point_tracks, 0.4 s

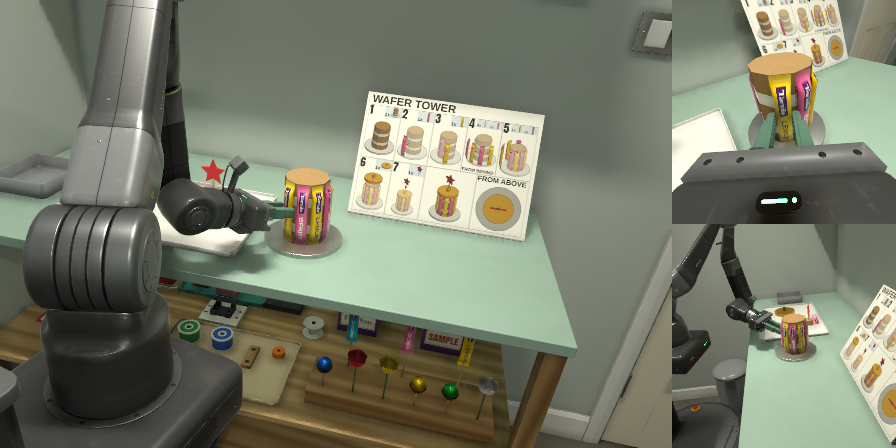R -108 -29 1060, 65 -1 76, 71 37 -60, 23. Base. Camera 561, 9 -88 -46
0: (234.6, 207.9, 0.969)
1: (274.8, 205.1, 1.073)
2: (288.6, 212.7, 1.047)
base: (0.000, 0.000, 0.000)

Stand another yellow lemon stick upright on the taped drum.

0: (236.8, 207.9, 0.973)
1: (274.0, 205.0, 1.082)
2: (292.6, 215.1, 1.047)
